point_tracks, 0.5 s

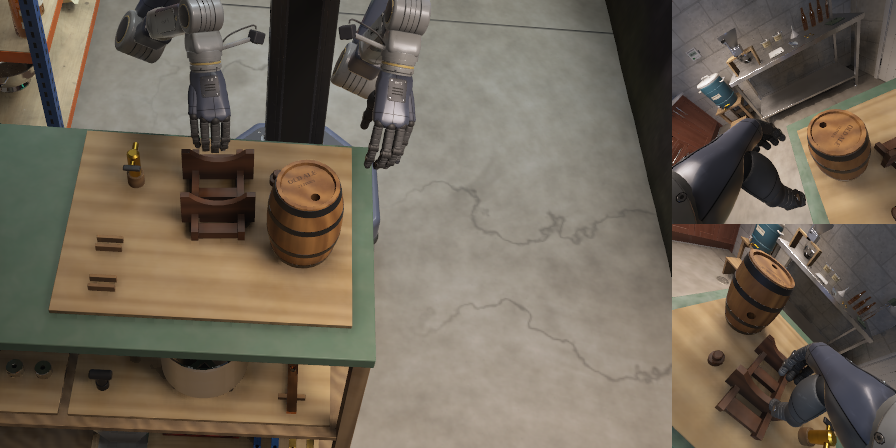R -230 -172 1843, -10 62 78, 21 78 -59, 37, tips 15 21 124, 21 73 125, 4 72 125, -12 72 122, -27 74 110. L 59 -148 1709, -30 61 73, -10 -78 62, 81, tips 15 1 125, 21 -95 126, 4 -96 125, -12 -95 122, -28 -94 107. Base. Camera 1543, 9 -59 -80
0: (216.9, 90.0, 1.750)
1: (214.9, 124.3, 1.860)
2: (219.0, 145.3, 1.827)
3: (0.015, 0.021, 0.124)
4: (0.021, 0.073, 0.125)
5: (0.004, 0.072, 0.125)
6: (-0.012, 0.072, 0.122)
7: (-0.027, 0.074, 0.110)
10: (390.2, 93.7, 1.621)
11: (364.4, 121.1, 1.740)
12: (371.1, 161.9, 1.678)
13: (0.015, 0.001, 0.125)
14: (0.021, -0.095, 0.126)
15: (0.004, -0.096, 0.125)
16: (-0.012, -0.095, 0.122)
17: (-0.028, -0.094, 0.107)
base: (0.000, 0.000, 0.000)

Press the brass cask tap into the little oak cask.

0: (194.9, 79.6, 1.717)
1: (190.0, 115.5, 1.825)
2: (202.8, 135.0, 1.797)
5: (0.004, 0.072, 0.126)
10: (410.9, 103.2, 1.664)
11: (367.2, 129.7, 1.765)
12: (379.2, 167.9, 1.703)
13: (0.015, 0.000, 0.124)
14: (0.021, -0.094, 0.125)
15: (0.004, -0.094, 0.125)
17: (-0.028, -0.096, 0.106)
